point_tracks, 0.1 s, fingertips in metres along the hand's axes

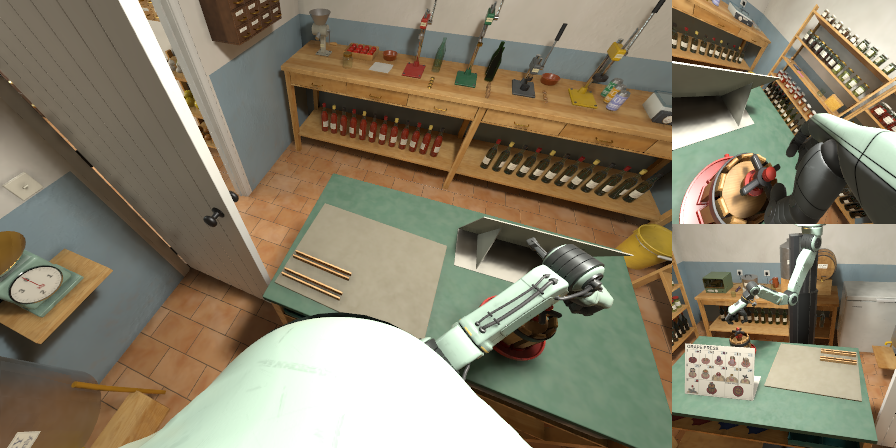R 578 208 686, 4 65 76, 100 -7 1, 28, tips 22 23 131, 22 89 131, 8 51 85, -13 48 76. Base. Camera 944, 0 -59 -80
0: (587.1, 280.0, 0.595)
1: (546.3, 302.9, 0.686)
2: (564.4, 301.5, 0.687)
3 thumb: (0.022, 0.023, 0.131)
4 index: (0.022, 0.089, 0.131)
5 middle: (0.008, 0.051, 0.085)
6 ring: (-0.013, 0.048, 0.076)
base: (0.000, 0.000, 0.000)

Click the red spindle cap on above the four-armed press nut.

0: (586.5, 275.0, 0.571)
1: (541.6, 299.8, 0.661)
2: (565.6, 297.9, 0.662)
3 thumb: (0.019, 0.013, 0.145)
4 index: (0.020, 0.098, 0.145)
5 middle: (0.008, 0.052, 0.089)
6 ring: (-0.013, 0.048, 0.079)
